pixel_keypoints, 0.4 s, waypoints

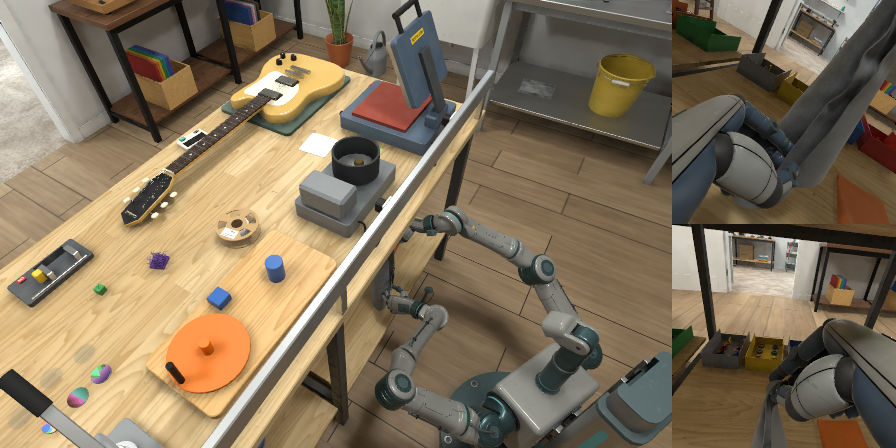R 187 63 1469, -51 73 45, -66 -67 34, 0, tips 18 45 122, 24 57 122, 6 49 124, -8 29 64, -17 31 56. L 210 239 1634, -11 -40 91, 99 -13 6, 4, tips 16 -41 119, 23 -61 122, 6 -59 121, -8 -31 77, -18 -32 69. Camera 1782, -4 -66 -75

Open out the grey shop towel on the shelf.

R575487500t504535475i497484494m497478485r500500499l501500501 L562616505556589505552590505t502482492i498510497m499509496r500501494l502502493
